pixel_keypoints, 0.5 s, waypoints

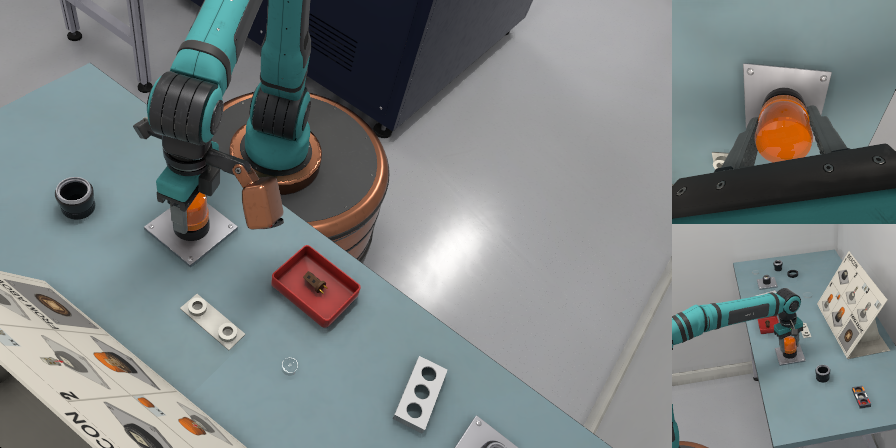R -237 -21 996, -16 60 78, 34 -71 62, 56. Camera 854, 15 -60 -78

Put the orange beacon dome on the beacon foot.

R353406502334487514377475490
